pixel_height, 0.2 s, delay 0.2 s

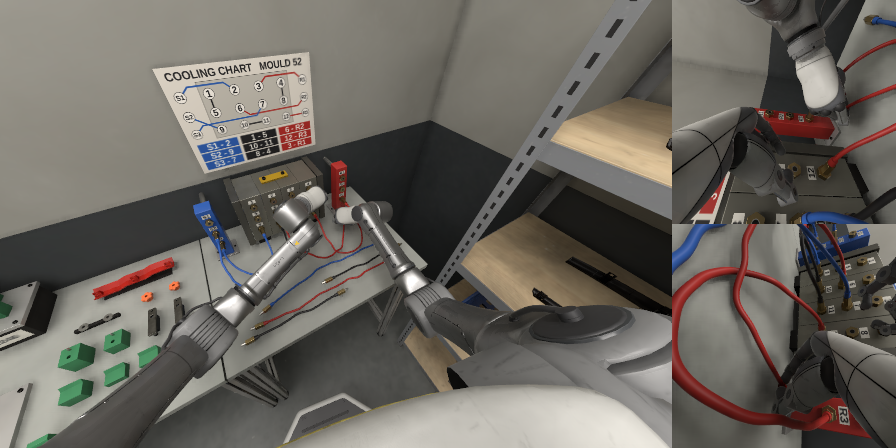R 33 691 673, -2 76 64, -100 -3 1, 0, tips 18 40 123, 19 62 124, 7 47 70, -11 45 62. L -90 555 636, -28 67 68, -78 25 -57, 11, tips 17 -31 122, 18 -71 123, 7 -47 80, -11 -44 71. Base. Camera 713, 0 73 69, 100 0 0

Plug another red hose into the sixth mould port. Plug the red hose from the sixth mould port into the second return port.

R341216052500492499500t501505498i501495498m500500499r500500499 L311201158500500500499t500500500i500500500m500500500r500500500 B500500500
